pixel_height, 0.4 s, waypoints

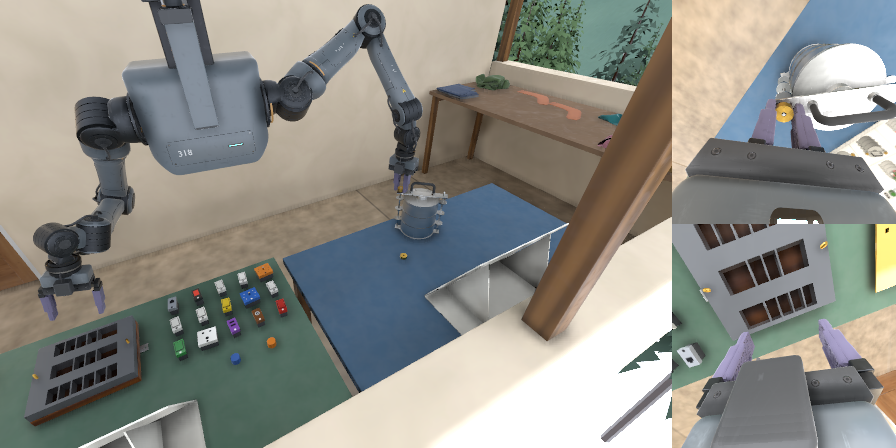R -695 686 557, -11 97 -22, -93 -18 -32, 94. L 228 647 1078, 0 100 0, 84 0 -54, 25. Base. Camera 835, -2 60 80, 100 3 0

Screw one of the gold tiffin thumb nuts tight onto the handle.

R077309150 L400186189500598500476 B500500500
